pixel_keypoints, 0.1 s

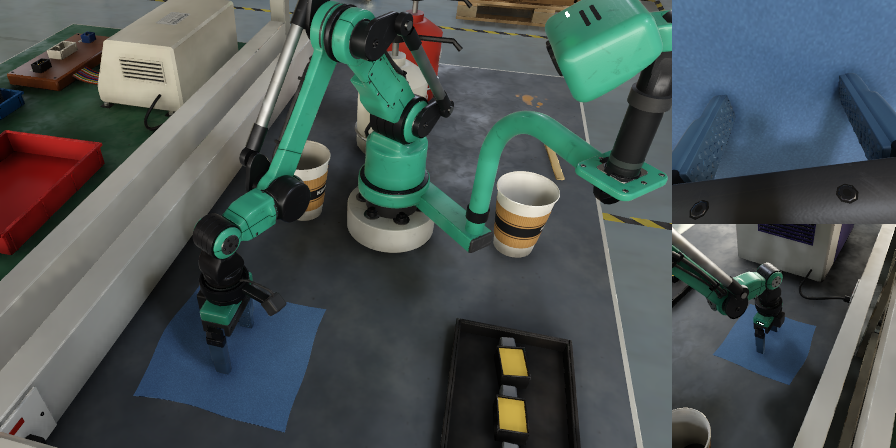R -131 152 720, 0 78 63, -26 61 -75, 66. Camera 587, 1 -78 -63

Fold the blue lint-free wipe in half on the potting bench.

R388576502410640499386711505
